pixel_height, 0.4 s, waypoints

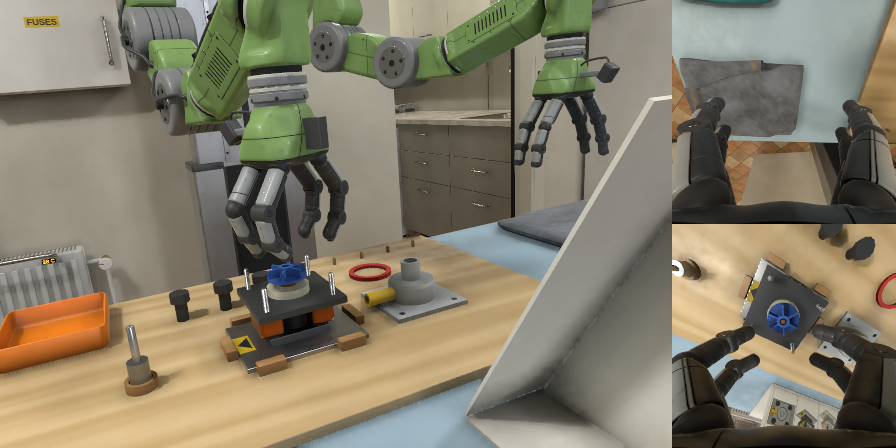R -58 153 526, 0 100 0, 59 0 81, 59, tips 18 -38 139, 18 37 138, -18 38 138, -18 -37 138. L 366 127 836, 0 100 0, -91 0 -41, 126, tips 18 74 147, 18 -74 147, -18 -74 147, -18 74 147. Base. Camera 280, -2 25 97, 100 9 0

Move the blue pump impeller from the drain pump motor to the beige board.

R298264102500500499479t500512492i500489492m500489492r500511492 L561152153500500500500 B500500500
